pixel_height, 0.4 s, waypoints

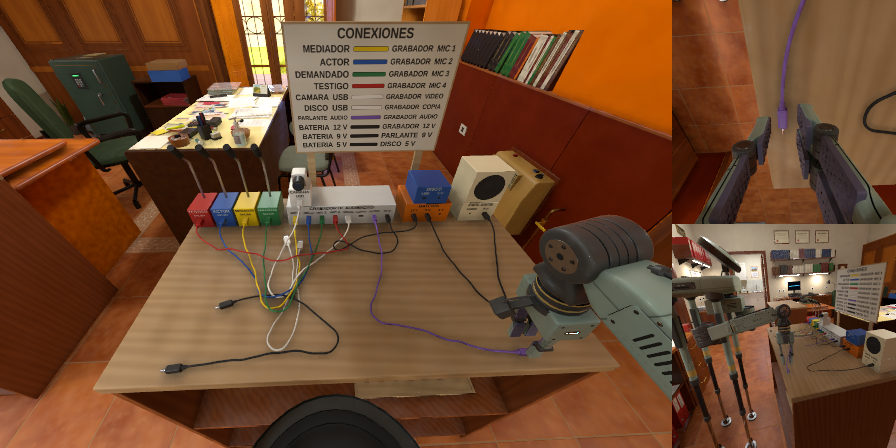R 351 447 192, 22 98 0, 3 0 100, 25. Base. Head 0 41. Camera 505, 0 66 75, 100 0 0

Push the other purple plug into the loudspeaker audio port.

R520347022500498499500 B500500500
